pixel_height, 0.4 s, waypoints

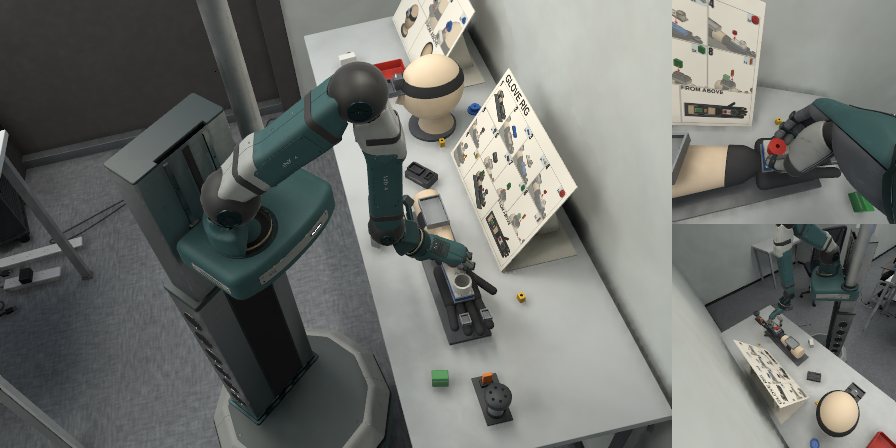R 103 1253 874, 14 94 32, 92 0 -39, 27, tips 17 25 125, 24 66 125, 7 67 124. Base. Camera 1383, -10 78 62, 99 13 0

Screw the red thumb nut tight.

R452259130452436505511t498495500i500507500m500506501 B500500500
